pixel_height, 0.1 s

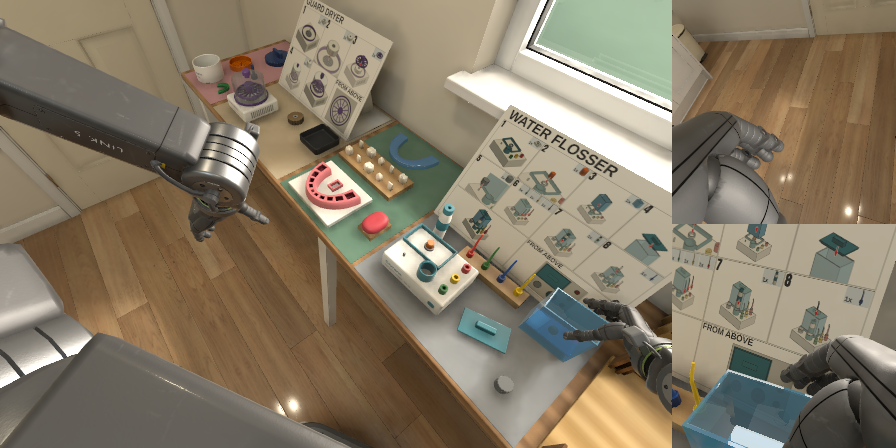R 440 577 221, -40 81 43, 74 0 68, 78, tips 12 -6 104, 17 82 106, 3 86 105, -10 86 102, -23 85 87. L -166 435 333, 28 93 22, 96 -25 -15, 81, tips 13 10 103, 18 -89 104, 3 -89 105, -11 -90 102, -24 -88 86. Base. Camera 683, 0 80 60, 100 0 0

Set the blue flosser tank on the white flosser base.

R575317099500500500492t500506500i500500499m500495500r500495500l500498501 L235220248500500500500 B500500500
